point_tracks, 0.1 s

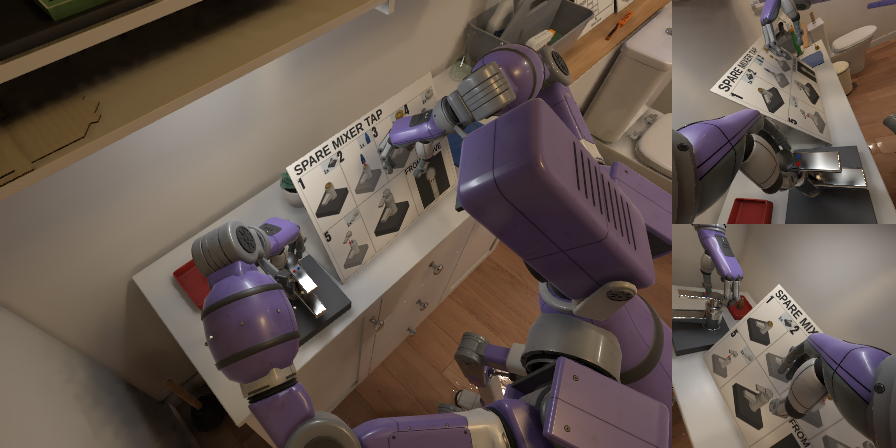R 136 -111 819, 1 58 82, -95 -25 20, 38, tips 15 20 125, 24 73 125, 6 73 126, -10 41 66. L -88 72 779, 6 57 82, -38 77 -51, 30, tips 15 -24 124, 24 -69 125, 6 -70 125, -10 -43 55. Camera 825, -2 -57 -82
0: (411.2, 120.6, 0.721)
1: (417.4, 170.8, 0.814)
2: (388.8, 164.2, 0.825)
3: (0.015, 0.020, 0.125)
4: (0.024, 0.073, 0.125)
5: (0.006, 0.073, 0.126)
6: (-0.010, 0.041, 0.066)
10: (277.6, 225.0, 0.681)
11: (282.4, 272.1, 0.766)
12: (294.1, 250.4, 0.792)
13: (0.015, -0.024, 0.124)
14: (0.024, -0.069, 0.125)
15: (0.006, -0.070, 0.125)
16: (-0.010, -0.043, 0.055)

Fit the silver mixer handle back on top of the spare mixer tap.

0: (411.2, 120.6, 0.721)
1: (417.3, 170.8, 0.814)
2: (388.8, 164.2, 0.825)
3: (0.015, 0.020, 0.124)
10: (277.5, 224.9, 0.681)
11: (284.1, 268.8, 0.770)
12: (292.5, 253.4, 0.788)
13: (0.015, -0.031, 0.123)
14: (0.024, -0.065, 0.124)
15: (0.006, -0.067, 0.124)
16: (-0.010, -0.043, 0.056)
